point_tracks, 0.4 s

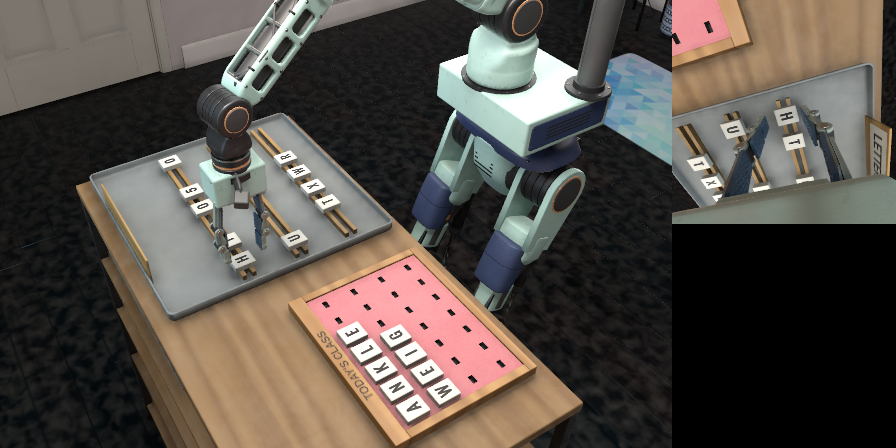R -168 36 1306, 2 75 66, -86 35 -38, 58. Base. Camera 957, -1 -75 -66
0: (234.9, 191.1, 1.227)
1: (261.3, 235.5, 1.321)
2: (222.2, 251.0, 1.291)
base: (0.000, 0.000, 0.000)

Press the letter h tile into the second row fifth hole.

0: (232.6, 193.2, 1.236)
1: (258.6, 237.2, 1.330)
2: (219.7, 252.5, 1.300)
